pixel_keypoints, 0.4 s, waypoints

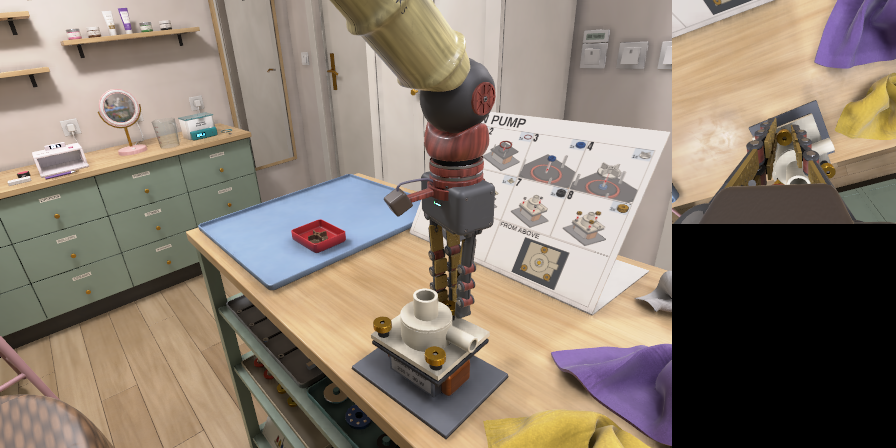R 168 103 610, 11 90 43, 34 37 -86, 23. Camera 466, -11 -90 -42

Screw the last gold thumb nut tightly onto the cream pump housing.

R619496493616594501620627485
